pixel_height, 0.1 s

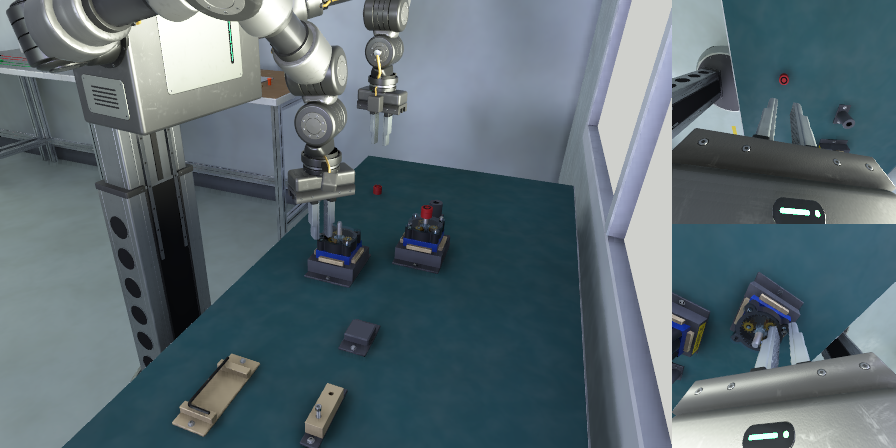R -23 428 780, 0 100 0, -92 0 -39, 15. L 112 368 1141, 0 100 0, 85 0 -53, 20. Base. Camera 515, 0 47 88, 100 -1 0

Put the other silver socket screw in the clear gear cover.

R321230087500444500500 L379138147500500500500 B500500500
